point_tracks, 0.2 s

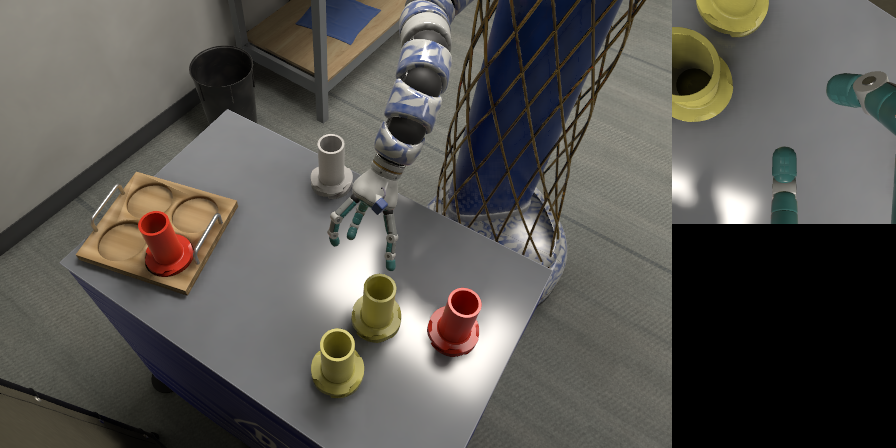R 32 33 1060, -38 85 36, -79 -50 35, 94, tips 0 -89 144, 33 19 147, -32 19 147. Camera 1115, -1 -57 -82
0: (377.1, 186.1, 1.017)
1: (375.6, 255.6, 1.041)
2: (328.5, 225.4, 1.080)
3: (0.000, -0.089, 0.144)
4: (0.033, 0.019, 0.147)
5: (-0.032, 0.019, 0.147)

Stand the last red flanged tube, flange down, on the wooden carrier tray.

0: (408.9, 192.3, 1.008)
1: (412.8, 262.1, 1.032)
2: (360.4, 236.2, 1.066)
3: (0.000, -0.090, 0.144)
4: (0.032, 0.019, 0.147)
5: (-0.033, 0.019, 0.147)
